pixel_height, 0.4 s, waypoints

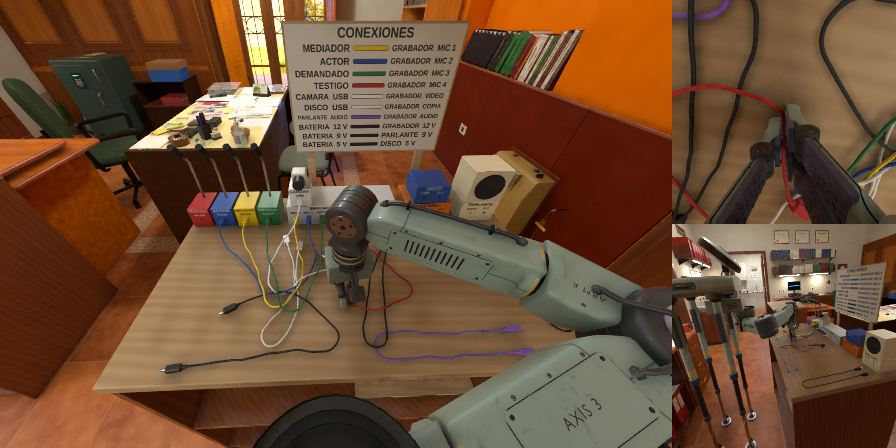R 22 480 305, -1 100 5, -99 0 -17, 1. Base. Head 0 41. Camera 504, 0 66 75, 100 0 0

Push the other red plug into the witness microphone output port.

R348283084494502498499
